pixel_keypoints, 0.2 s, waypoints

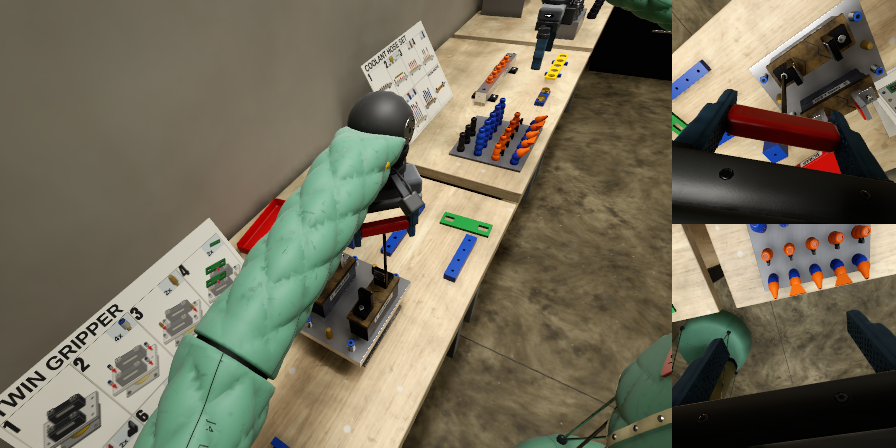R 515 -422 957, 11 71 69, 54 -63 56, 110. L 82 16 657, 11 71 69, -98 19 -4, 83. Base. Camera 738, -11 -71 -70

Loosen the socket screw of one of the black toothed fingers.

R718167499697262499710233499 L545427498536535464556489530 B500500500
